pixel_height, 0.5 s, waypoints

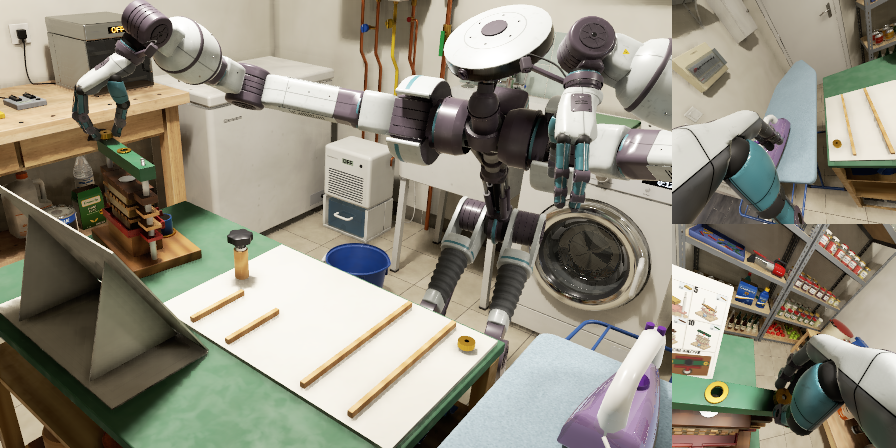R -509 417 1306, 0 100 -1, -95 0 -32, 22, tips 21 37 153, 34 79 154, 9 80 154. L 412 398 997, 0 100 0, 18 0 98, 119, tips 21 14 152, 30 -130 154, 6 -130 154. Camera 684, 1 44 90, 100 -3 0

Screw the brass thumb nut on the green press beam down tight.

R105129267501540500502t500499500i500501500m500501500 L559183286
